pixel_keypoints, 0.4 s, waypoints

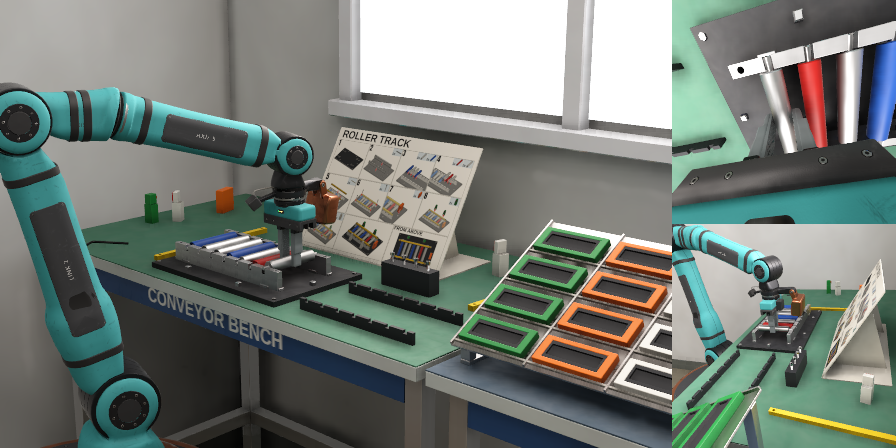R -95 73 2224, 1 97 25, -71 -17 68, 24. Base. Camera 1508, -1 -97 -25

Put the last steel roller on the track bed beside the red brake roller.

R453470500457554504451552497 B500500500
